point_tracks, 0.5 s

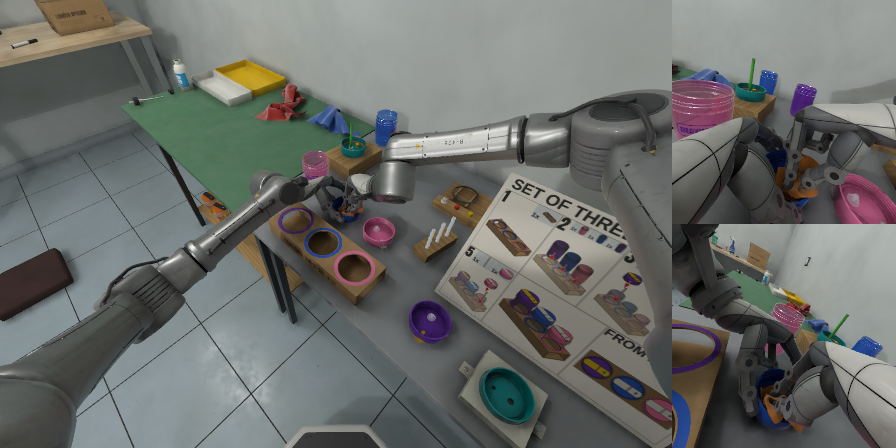R 38 -44 809, -20 60 77, -29 -79 54, 0, tips 17 41 134, 28 50 134, 6 49 134, -11 46 60. L 28 -49 816, 72 60 34, -30 72 -63, 77, tips 11 -6 134, 25 -99 135, 6 -99 136, -11 -46 60. Base. Camera 606, 0 -66 -75
0: (359.8, 176.3, 0.716)
1: (349.4, 209.9, 0.804)
2: (347.2, 204.5, 0.814)
3: (0.017, 0.041, 0.134)
4: (0.028, 0.050, 0.134)
5: (0.006, 0.049, 0.134)
6: (-0.011, 0.046, 0.060)
10: (313.2, 178.1, 0.775)
11: (339.7, 217.8, 0.786)
12: (349.4, 194.6, 0.847)
13: (0.011, -0.006, 0.134)
14: (0.025, -0.099, 0.135)
15: (0.006, -0.099, 0.136)
16: (-0.011, -0.046, 0.060)
base: (0.000, 0.000, 0.000)

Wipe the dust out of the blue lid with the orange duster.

0: (352.9, 177.9, 0.723)
1: (343.6, 211.1, 0.810)
2: (341.4, 205.7, 0.821)
3: (0.021, 0.070, 0.121)
4: (0.021, 0.038, 0.129)
5: (0.005, 0.037, 0.127)
10: (313.0, 178.0, 0.776)
11: (340.2, 215.9, 0.790)
12: (348.5, 196.4, 0.842)
13: (0.012, -0.031, 0.132)
14: (0.025, -0.084, 0.135)
15: (0.007, -0.085, 0.134)
